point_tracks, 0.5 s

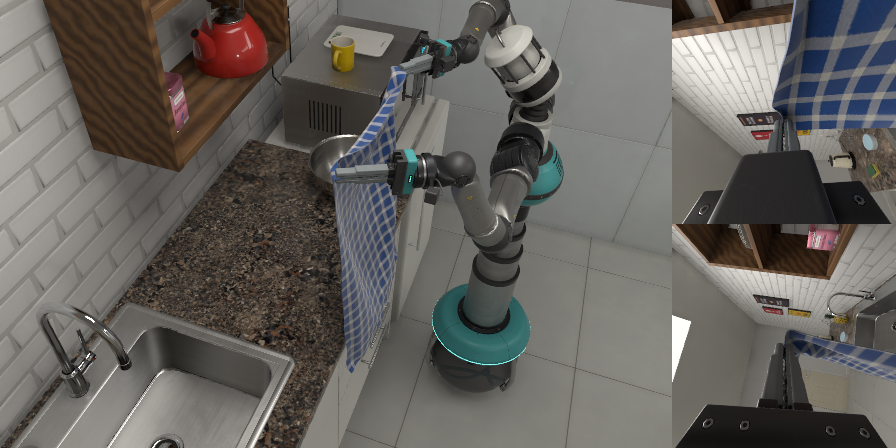R 157 -355 1429, -74 36 -57, -13 75 65, 2. L 10 -90 1158, -98 7 -17, -7 72 69, 2. Camera 2241, 0 -72 -70
0: (436.9, 57.6, 1.497)
1: (404.2, 64.2, 1.422)
2: (402.3, 72.9, 1.436)
10: (402.7, 171.3, 1.178)
11: (340.2, 179.2, 1.166)
12: (341.1, 170.1, 1.151)

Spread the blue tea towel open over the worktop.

0: (417.3, 60.8, 1.493)
1: (372.8, 61.5, 1.446)
2: (371.5, 69.2, 1.460)
10: (365.3, 166.7, 1.199)
11: (303.2, 172.7, 1.190)
12: (303.5, 164.5, 1.176)
